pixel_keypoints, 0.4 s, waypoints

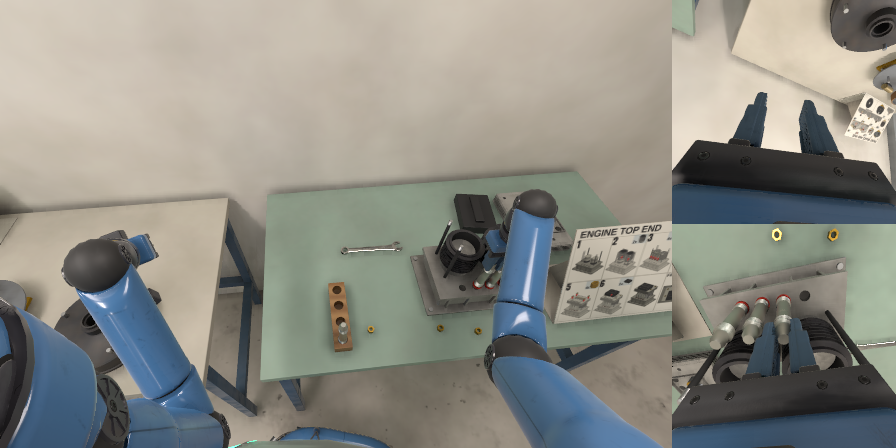R 406 104 831, -1 62 79, -99 8 -7, 17. L -412 59 661, -34 0 94, -86 40 -31, 40. Base. Camera 924, 0 -62 -79

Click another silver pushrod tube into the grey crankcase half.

R671523517656562514648563515 L284549500 B500500500
